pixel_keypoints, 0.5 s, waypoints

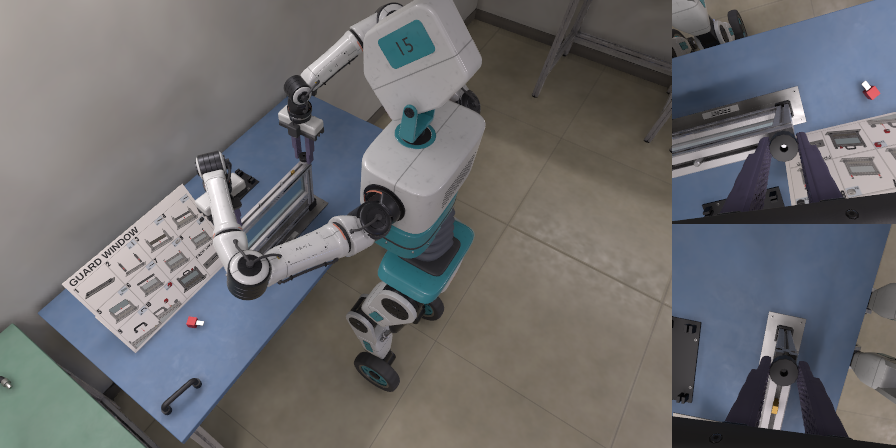R -99 -211 1484, 1 57 82, 85 43 -31, 33. L -292 9 1332, 1 57 82, -67 61 -42, 32. Base. Camera 2116, -1 -57 -82

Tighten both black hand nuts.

R465356500458390503477405497 L387465500385516496407491504 B500500500
